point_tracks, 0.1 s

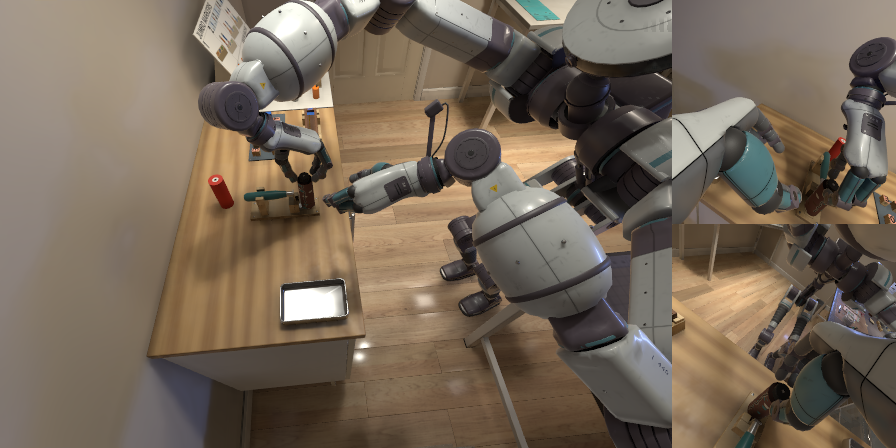R -79 -123 745, 1 56 83, 97 -19 12, 31, tips 22 32 154, 34 83 155, 9 84 155. L 15 -73 631, -52 -8 85, 72 -58 39, 36, tips 22 -20 154, 21 -97 155, 8 -55 93. Base. Camera 1556, -2 -57 -82
0: (297.2, 133.6, 0.646)
1: (292.6, 174.8, 0.742)
2: (313.0, 171.2, 0.748)
3: (0.022, 0.032, 0.154)
4: (0.034, 0.083, 0.155)
5: (0.009, 0.084, 0.155)
10: (379.7, 186.7, 0.529)
11: (351.6, 180.7, 0.641)
12: (332.6, 195.0, 0.620)
13: (0.022, -0.020, 0.154)
14: (0.021, -0.097, 0.155)
15: (0.008, -0.055, 0.093)
base: (0.000, 0.000, 0.000)

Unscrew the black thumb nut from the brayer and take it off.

0: (296.6, 132.6, 0.647)
1: (292.4, 171.3, 0.748)
2: (312.7, 173.3, 0.743)
3: (0.022, 0.033, 0.154)
10: (379.4, 186.1, 0.529)
11: (351.5, 180.2, 0.642)
12: (332.3, 194.6, 0.620)
13: (0.022, -0.019, 0.154)
15: (0.008, -0.055, 0.092)
